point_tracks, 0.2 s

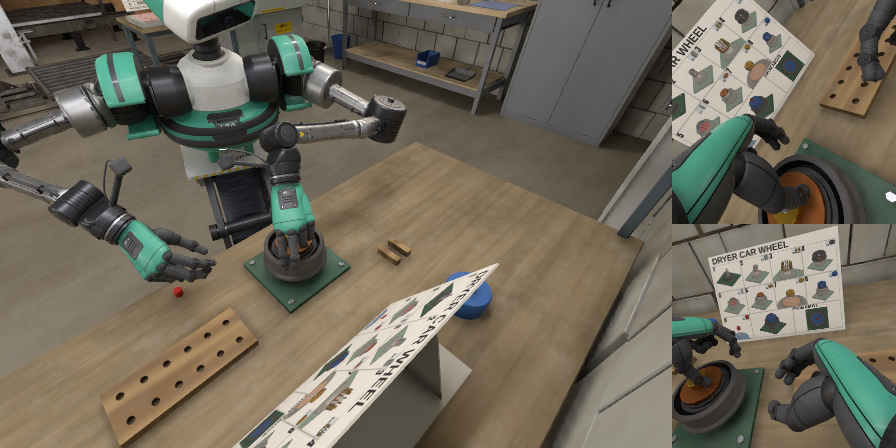R -252 65 634, 65 25 72, 48 59 -64, 28, tips 15 25 125, 23 68 126, 6 68 126, -10 41 66, -21 39 60. L -99 52 682, 0 74 68, -24 -66 72, 59, tips 23 -12 125, 24 -86 126, 6 -86 125, -10 -40 66, -21 -39 60. Base. Camera 1471, 0 -74 -68
0: (134.7, 244.1, 0.548)
1: (200.0, 248.8, 0.650)
2: (205.8, 265.4, 0.619)
3: (0.015, 0.025, 0.125)
4: (0.023, 0.068, 0.126)
5: (0.006, 0.068, 0.126)
6: (-0.010, 0.041, 0.066)
7: (-0.021, 0.039, 0.060)
10: (280.6, 203.0, 0.601)
11: (284.4, 235.4, 0.711)
12: (289.6, 262.9, 0.654)
13: (0.023, -0.012, 0.125)
14: (0.024, -0.086, 0.126)
15: (0.006, -0.086, 0.125)
16: (-0.010, -0.040, 0.066)
17: (-0.021, -0.039, 0.060)
base: (0.000, 0.000, 0.000)

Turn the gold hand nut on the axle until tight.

0: (135.0, 243.8, 0.548)
1: (200.2, 248.6, 0.650)
2: (206.0, 265.2, 0.619)
10: (277.2, 198.3, 0.612)
11: (281.3, 229.6, 0.724)
12: (286.7, 259.2, 0.662)
13: (0.018, -0.003, 0.125)
15: (0.006, -0.087, 0.125)
16: (-0.010, -0.041, 0.065)
